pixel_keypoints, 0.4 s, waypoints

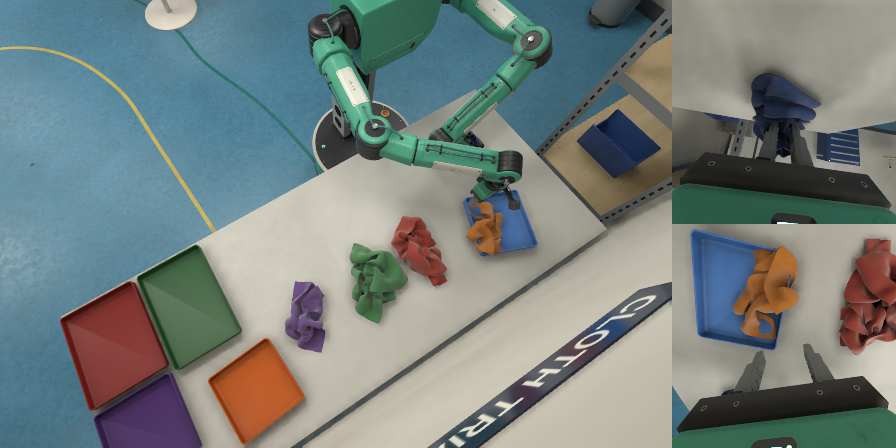R 467 -81 1170, 1 35 94, -85 50 -17, 56. L 495 -322 1376, 66 -21 72, -57 -77 30, 18. Base. Camera 2015, -1 -35 -94

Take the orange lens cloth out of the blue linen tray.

R657436500651453500633470500 L613376499621365502632382496 B500500500
